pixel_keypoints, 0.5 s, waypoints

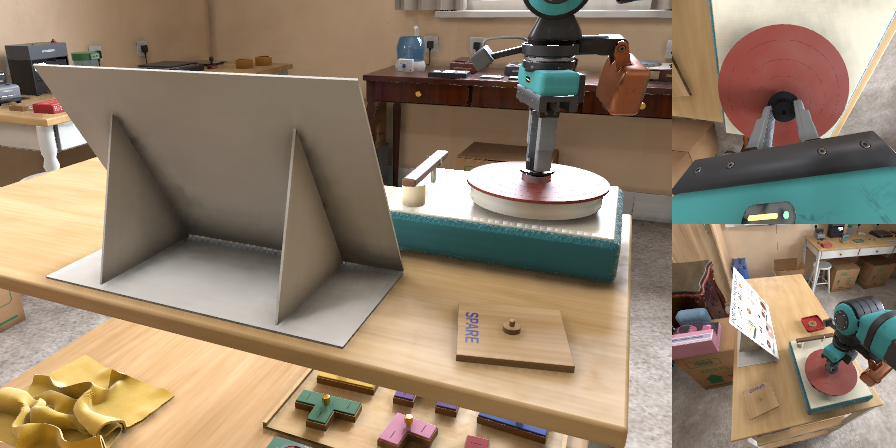R 276 -89 828, 2 93 36, 3 -36 93, 28. Camera 341, -2 -93 -36

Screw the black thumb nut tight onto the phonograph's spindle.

R710266499707409491694392507
